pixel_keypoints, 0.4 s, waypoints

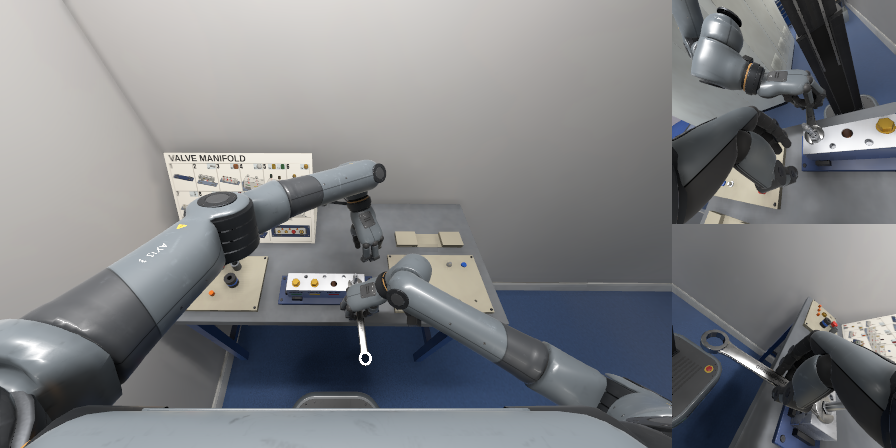R 64 245 677, 2 63 77, -100 1 1, 15, tips 16 30 124, 25 61 124, 6 62 124, -14 43 56. L 75 78 721, 0 62 78, -47 -69 55, 28, tips 16 -24 123, 26 -69 125, 6 -69 124, -13 -41 66. Base. Head 0 52. Camera 752, 0 -62 -78

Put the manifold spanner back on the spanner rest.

R527605499527631500520632498t503519494i499491497m500494498r500500500 L528500500520529500529548500t500500500i500500500m500500500r500500500 B500500500 E500500
